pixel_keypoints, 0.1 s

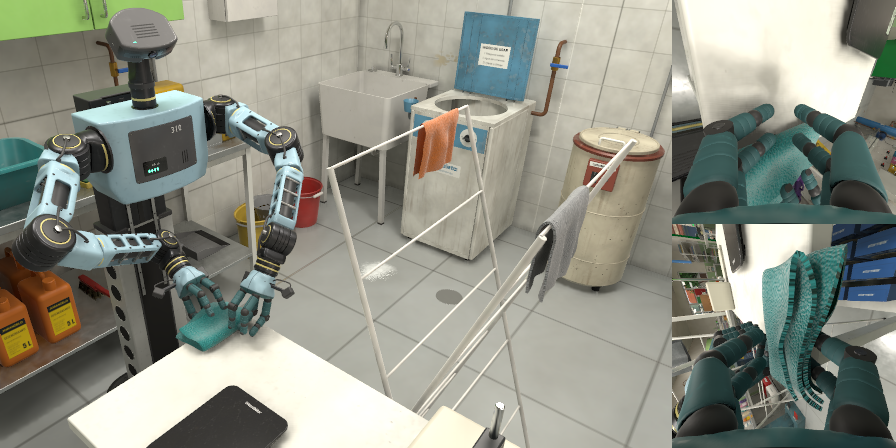R -297 217 1289, 64 72 -26, -39 60 70, 41, tips 18 -29 131, 19 28 131, -19 28 131, -19 -29 132. L -217 240 1248, -36 92 -12, -40 -27 -88, 20, tips 19 18 131, 19 -18 131, -19 -18 131, -19 18 131. Camera 1701, 2 -88 -48

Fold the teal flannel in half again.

R349577500380624502374640498t500500500i500500500m500500500r500500500 L426578500402648500411651500t500499500i500500500m500500500r500500500
